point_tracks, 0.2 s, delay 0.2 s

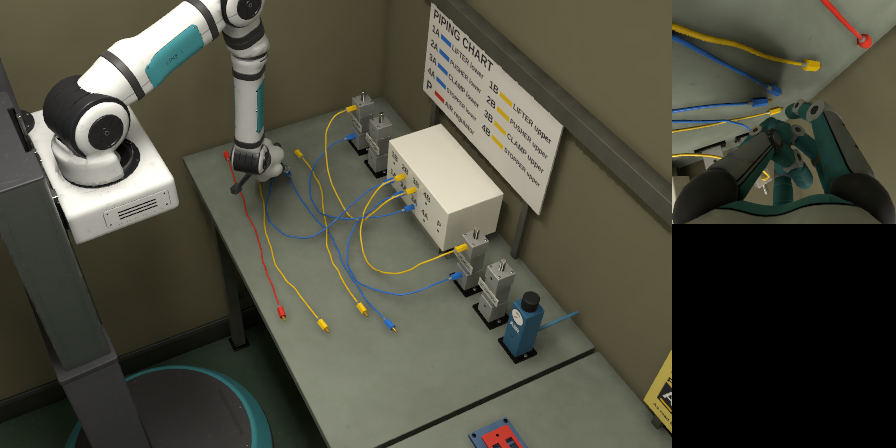R -166 -162 1984, 12 -4 99, 12 -99 -6, 24, tips 0 32 90, 15 -4 147, -3 -11 124, 8 -14 107, -15 -5 147. Base. Camera 1398, 0 -68 -73
0: (261.0, 158.7, 1.865)
1: (270.1, 168.9, 1.985)
2: (271.9, 152.0, 1.982)
3: (0.000, 0.032, 0.090)
4: (0.015, -0.004, 0.147)
5: (-0.003, -0.011, 0.124)
6: (0.008, -0.014, 0.107)
7: (-0.015, -0.005, 0.147)
base: (0.000, 0.000, 0.000)

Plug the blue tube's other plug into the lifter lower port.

0: (261.0, 161.7, 1.871)
1: (269.8, 173.1, 1.992)
2: (272.0, 153.8, 1.989)
3: (0.000, 0.028, 0.100)
4: (0.015, -0.005, 0.147)
5: (-0.012, -0.016, 0.111)
6: (0.012, -0.016, 0.094)
7: (-0.015, -0.004, 0.147)
